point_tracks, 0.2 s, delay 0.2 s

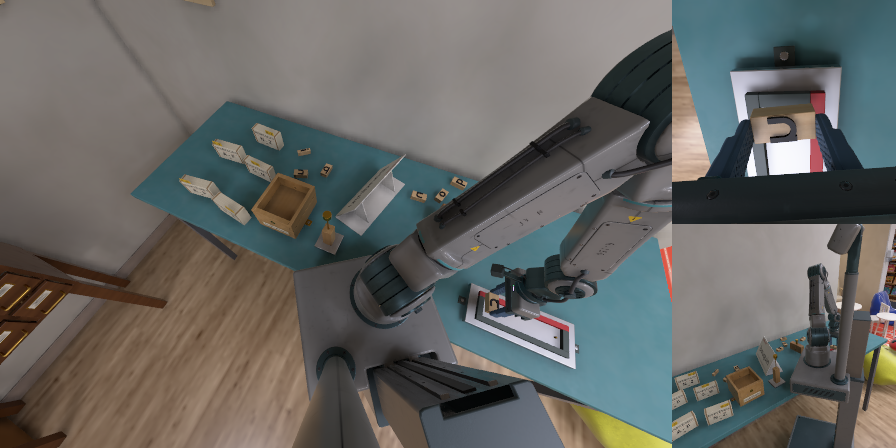R 451 222 632, -5 54 84, 38 -77 51, 55. Base. Head -12 63. Camera 746, 0 -45 -89
0: (527.6, 289.5, 0.531)
1: (494.6, 314.6, 0.613)
2: (495.0, 289.4, 0.651)
base: (0.000, 0.000, 0.000)
head: (-0.211, 1.101)

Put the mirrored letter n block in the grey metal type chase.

0: (530.0, 295.2, 0.532)
1: (496.8, 318.8, 0.614)
2: (497.2, 297.0, 0.649)
head: (-0.209, 1.098)
